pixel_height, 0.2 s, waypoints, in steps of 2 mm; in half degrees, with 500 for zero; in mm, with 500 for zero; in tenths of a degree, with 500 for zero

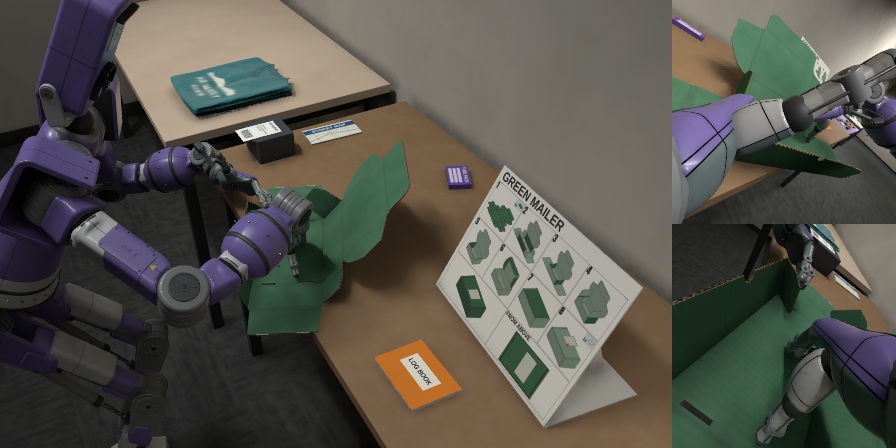R -165 1020 1343, 4 100 -2, -12 3 99, 96, tips 15 -12 123, 21 104 125, 4 106 125, -13 107 122. L -294 970 1483, 1 28 -96, -100 4 0, 80, tips 123 -11 37, 22 -106 124, 4 -107 125, -13 -107 121. Base. Camera 1818, -4 57 82, 100 7 0

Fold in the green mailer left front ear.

R292258396497501500500t500499500i500501500m501504501r500501500 L239209423501500500498t500500501i500501500m500501501r500500500 B500500500
